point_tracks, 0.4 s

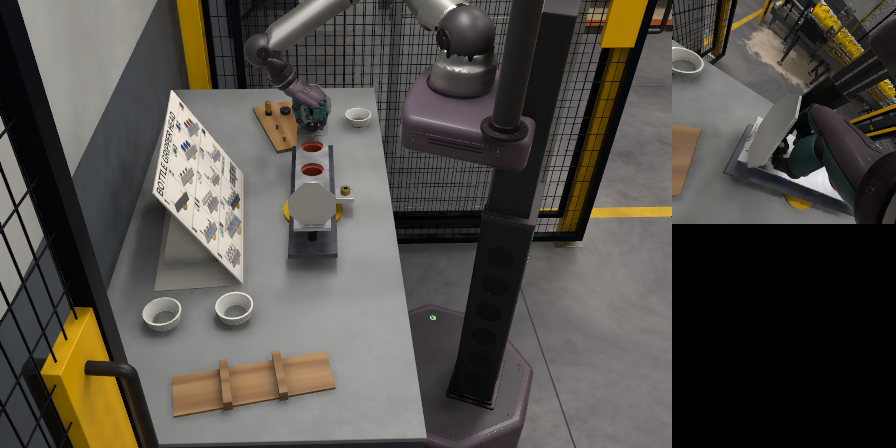R -62 -255 1702, 0 77 64, 100 3 -5, 18, tips 14 24 124, 15 71 126, 6 45 70, -9 41 63, -22 41 56. Base. Camera 1033, 0 -77 -63
0: (309.3, 81.2, 1.626)
1: (303.2, 123.5, 1.703)
2: (318.1, 123.9, 1.701)
3: (0.014, 0.024, 0.124)
4: (0.015, 0.071, 0.126)
5: (0.006, 0.045, 0.070)
6: (-0.009, 0.041, 0.063)
7: (-0.022, 0.041, 0.056)
base: (0.000, 0.000, 0.000)

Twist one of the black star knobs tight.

0: (309.3, 81.1, 1.626)
1: (302.2, 123.3, 1.704)
2: (319.0, 123.9, 1.701)
3: (0.016, 0.021, 0.124)
4: (0.015, 0.074, 0.125)
5: (0.006, 0.045, 0.072)
7: (-0.021, 0.041, 0.056)
